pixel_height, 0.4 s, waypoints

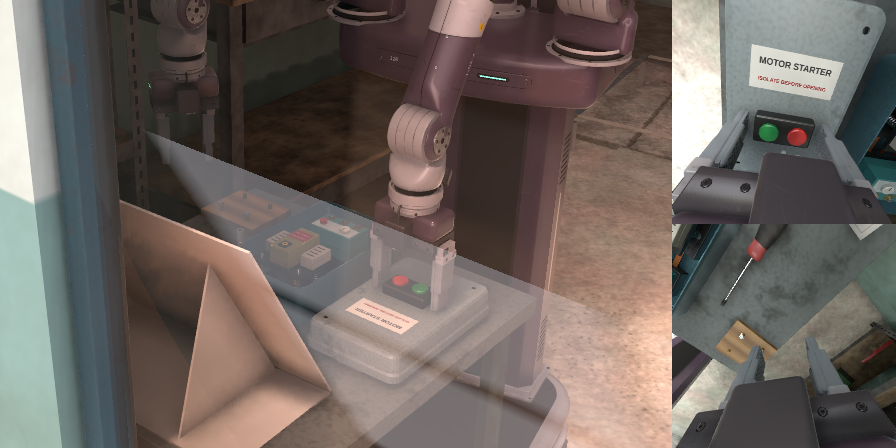R -206 680 1524, 0 100 0, -96 0 -26, 52. L 117 765 1287, 0 100 0, -78 0 62, 84. Base. Camera 827, 1 46 89, 100 -2 0

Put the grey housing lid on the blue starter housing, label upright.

R185151147 L409286062500500500460 B500500500
